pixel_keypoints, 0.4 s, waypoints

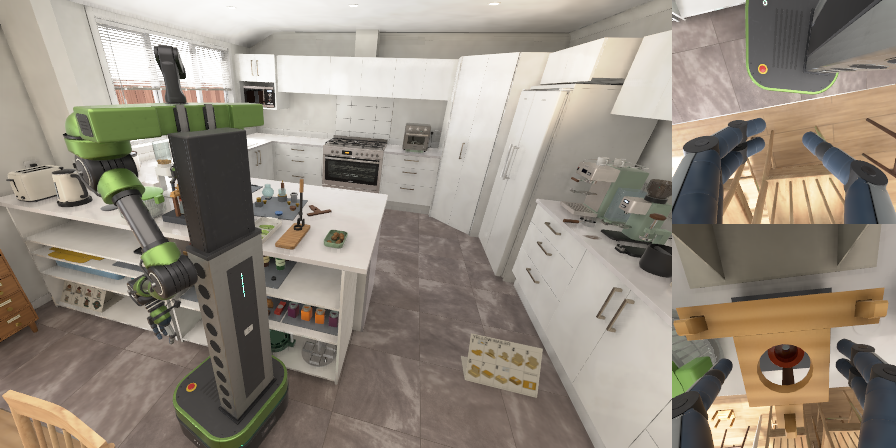R -922 -198 1686, -4 89 45, 97 15 -21, 114, tips 0 -66 145, 12 65 146, -12 65 146. L -669 448 1107, -4 90 43, 86 25 -44, 40, tips 0 29 145, 12 -28 146, -12 -28 146. Base. Camera 1675, 4 -90 -44

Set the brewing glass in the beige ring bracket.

R342410489339438489354441491t500512501i500489501m500489501 L324633500337673498326661502t500500500i500501500m500501500 B500500500
